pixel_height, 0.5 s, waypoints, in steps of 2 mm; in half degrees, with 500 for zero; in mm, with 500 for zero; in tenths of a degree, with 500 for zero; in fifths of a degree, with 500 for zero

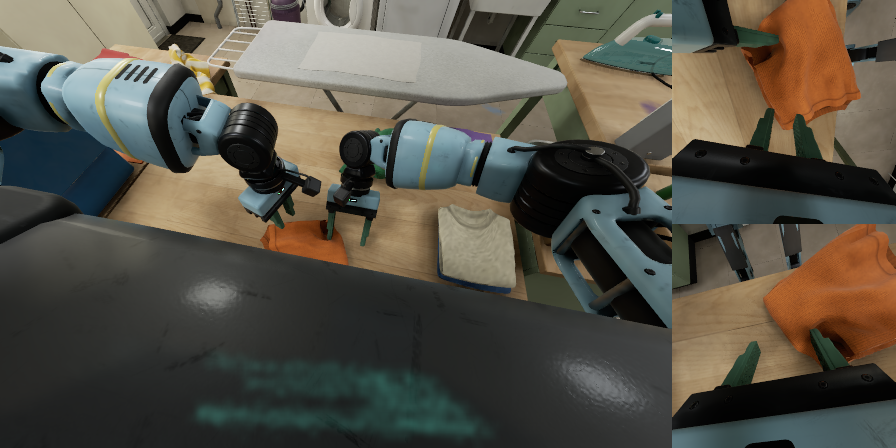R 26 500 220, -12 82 -56, -98 -1 20, 70. L -114 435 240, 3 100 -5, -52 -3 -86, 28. Base. Head 11 63. Camera 1321, 0 89 46, 100 0 0

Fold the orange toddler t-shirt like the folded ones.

R346237409500500499500 L290221425497529497486 B500500500 E501500
